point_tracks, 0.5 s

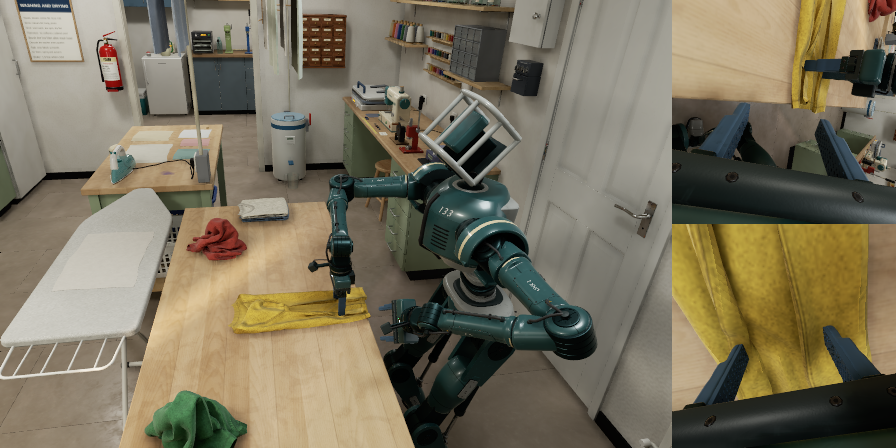R 9 252 1462, -3 89 46, -17 -46 87, 80. L 135 276 1273, -46 24 86, -3 -97 26, 70. Base. Camera 1790, 2 -89 -46
0: (339.1, 270.4, 1.407)
1: (340.8, 311.8, 1.419)
2: (335.3, 292.8, 1.506)
10: (409.3, 319.8, 1.170)
11: (382.7, 305.9, 1.284)
12: (384.5, 339.0, 1.261)
base: (0.000, 0.000, 0.000)

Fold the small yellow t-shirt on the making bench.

0: (350.0, 270.1, 1.413)
1: (351.7, 311.4, 1.424)
2: (345.5, 292.5, 1.512)
10: (409.3, 319.8, 1.170)
11: (382.7, 305.9, 1.284)
12: (384.4, 339.1, 1.261)
